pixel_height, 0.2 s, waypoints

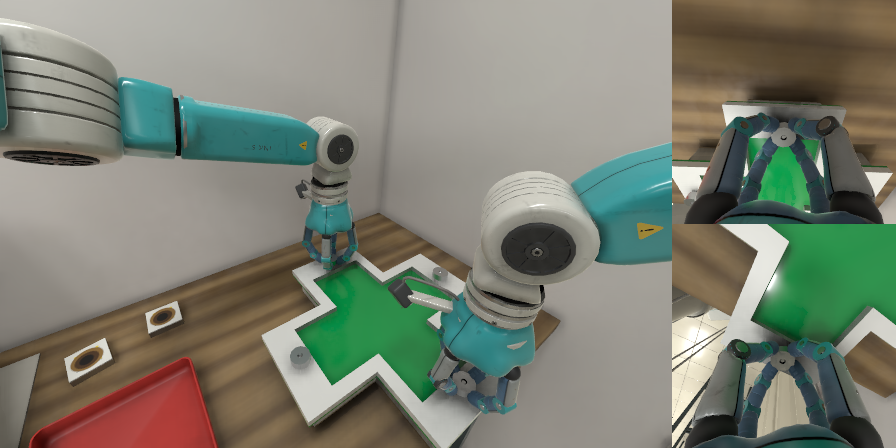R 149 327 183, 0 100 0, 93 0 36, 19, tips 0 -17 122, 15 0 122, 0 15 122, -18 0 122. L -10 328 412, 0 100 0, 13 0 99, 19, tips 0 16 122, 16 0 122, 0 -17 122, -16 0 122. Base. Head 22 31. Camera 397, 0 52 85, 100 0 0

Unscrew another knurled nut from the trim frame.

R464381071500447500485t500511494i483499490m501485491r515499492 L330257070500447500485t500490495i485500492m500516492r517500491 B500500500
